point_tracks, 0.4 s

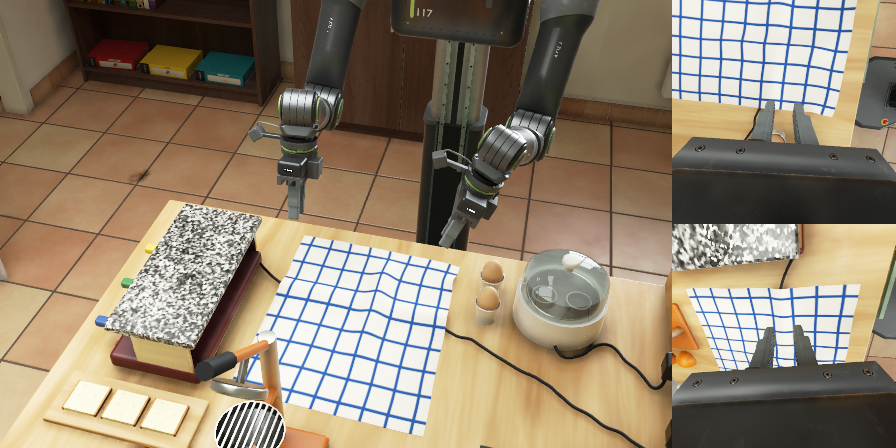R -77 -28 1468, -5 89 46, 26 -43 86, 22. L 209 23 1403, -36 72 59, 24 -54 81, 22. Camera 2025, -1 -75 -66
0: (297.2, 151.5, 1.413)
1: (292.0, 213.1, 1.450)
2: (298.7, 204.0, 1.487)
10: (476.8, 187.2, 1.332)
11: (448.0, 229.3, 1.420)
12: (445.2, 241.7, 1.386)

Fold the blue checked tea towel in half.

0: (279.0, 175.2, 1.323)
1: (278.4, 235.2, 1.382)
2: (285.7, 221.4, 1.414)
10: (461.2, 208.3, 1.252)
11: (440.4, 249.5, 1.348)
12: (436.6, 264.9, 1.317)
